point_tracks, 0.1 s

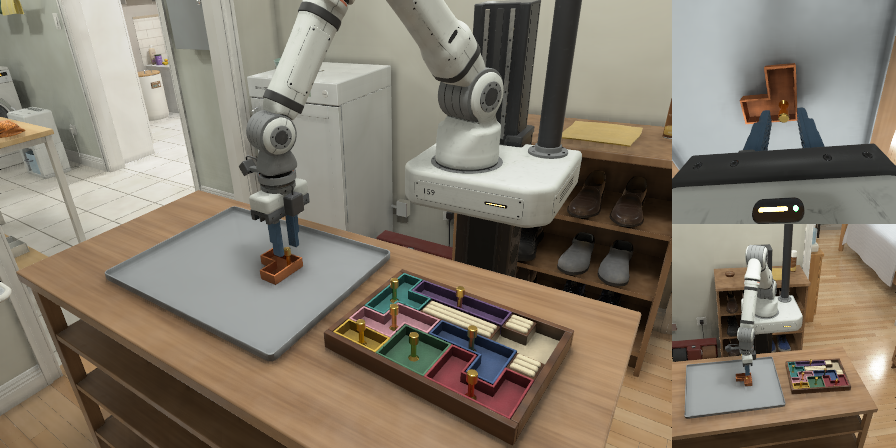R -97 40 954, 7 89 45, 61 -40 69, 32. Base. Camera 1378, -6 -89 -45
0: (277.6, 186.8, 0.900)
1: (275.8, 249.6, 0.936)
2: (294.1, 238.1, 0.972)
base: (0.000, 0.000, 0.000)

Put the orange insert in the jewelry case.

0: (278.8, 193.3, 0.906)
1: (276.5, 255.5, 0.942)
2: (294.8, 244.0, 0.978)
